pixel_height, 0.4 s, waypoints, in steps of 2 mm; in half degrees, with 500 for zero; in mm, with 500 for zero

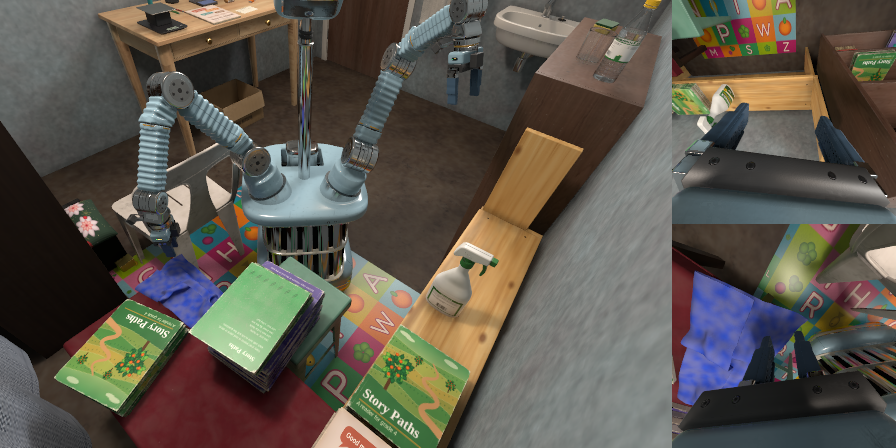R -486 951 726, 0 100 0, -12 0 99, 30. L 411 466 967, 21 94 -27, 79 0 61, 94. Camera 1476, 5 73 68, 100 -7 0

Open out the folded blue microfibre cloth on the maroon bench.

R161257267501541499500 L463095505
